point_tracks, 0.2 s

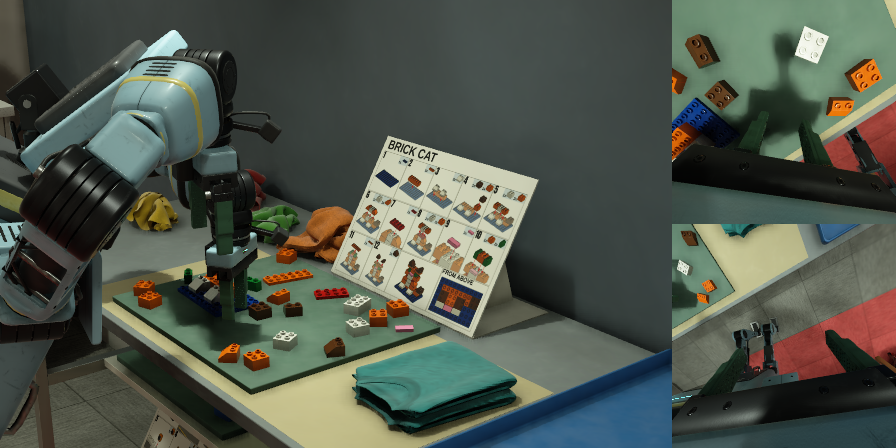R -166 10 1488, 2 95 31, 38 28 -88, 110. L -176 144 1945, 1 95 32, -32 30 -90, 44. Base. Camera 1613, -1 -95 -31
0: (205.7, 142.8, 1.450)
1: (197.0, 217.0, 1.545)
2: (224.7, 245.3, 1.431)
10: (230.9, 240.6, 1.907)
11: (226.2, 312.7, 1.916)
12: (241.0, 299.2, 1.973)
base: (0.000, 0.000, 0.000)

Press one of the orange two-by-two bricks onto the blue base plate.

0: (205.7, 142.9, 1.450)
1: (197.1, 217.0, 1.545)
2: (224.7, 245.5, 1.431)
10: (237.1, 249.4, 1.864)
11: (227.9, 322.2, 1.877)
12: (251.8, 309.8, 1.926)
